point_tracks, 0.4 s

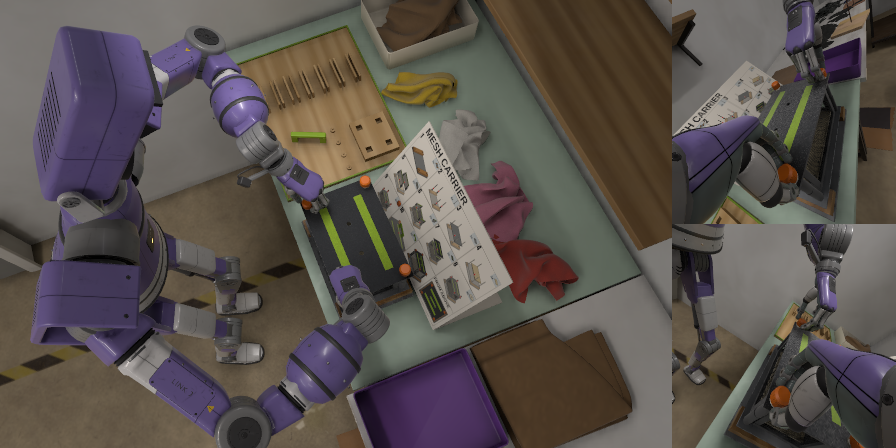R 18 158 1251, 5 35 94, -32 -88 35, 28, tips 15 25 124, 24 68 125, 6 69 125, -10 40 66. L -70 -51 1331, 4 35 94, -91 -38 18, 28, tips 15 -25 124, 24 -68 125, 6 -69 126, -10 -41 64. Base. Camera 1414, -5 -35 -94
0: (340.8, 279.5, 1.138)
1: (346.7, 303.0, 1.242)
2: (339.7, 283.2, 1.259)
3: (0.015, 0.025, 0.124)
4: (0.024, 0.068, 0.125)
5: (0.006, 0.069, 0.125)
6: (-0.010, 0.040, 0.066)
10: (301.1, 180.8, 1.219)
11: (296.9, 198.0, 1.336)
12: (314.8, 205.5, 1.327)
13: (0.015, -0.025, 0.124)
14: (0.024, -0.068, 0.125)
15: (0.006, -0.069, 0.126)
16: (-0.010, -0.041, 0.064)
base: (0.000, 0.000, 0.000)

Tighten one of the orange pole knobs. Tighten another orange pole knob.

0: (341.2, 279.0, 1.138)
1: (351.9, 296.7, 1.246)
2: (334.8, 288.5, 1.254)
3: (0.015, 0.030, 0.124)
4: (0.024, 0.063, 0.125)
5: (0.006, 0.065, 0.125)
10: (301.1, 180.5, 1.218)
11: (297.9, 204.3, 1.329)
12: (314.7, 198.7, 1.332)
13: (0.015, -0.030, 0.124)
14: (0.024, -0.063, 0.125)
15: (0.006, -0.063, 0.126)
16: (-0.010, -0.040, 0.066)
